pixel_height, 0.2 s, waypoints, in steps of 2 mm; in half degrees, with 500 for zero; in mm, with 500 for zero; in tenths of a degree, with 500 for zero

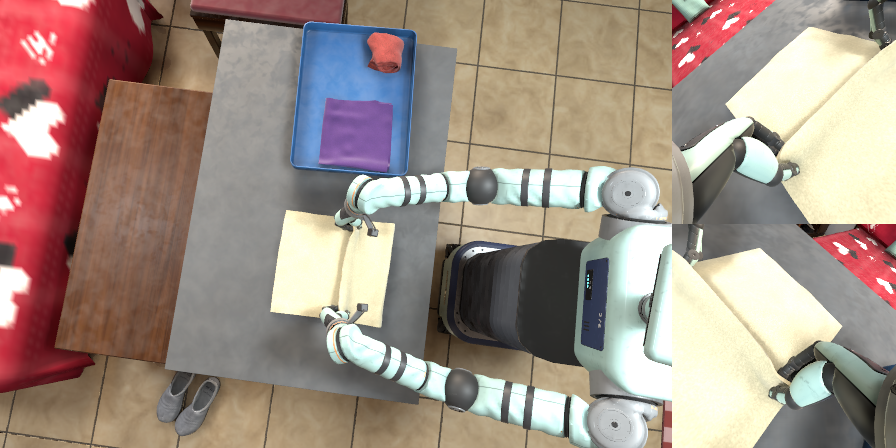R 49 1210 136, 41 89 -21, -91 41 -4, 0, tips 13 31 104, 18 44 105, 3 44 105. L 16 1208 -87, 44 89 10, 87 -40 -28, 2, tips 13 -30 104, 18 -44 105, 3 -45 105. Base. Camera 2034, 0 99 12, 100 0 0

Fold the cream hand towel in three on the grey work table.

R352225414499501504509t500493500i500510501m500511501 L340310415501499502509t500507501i500490502m500489501 B500500500
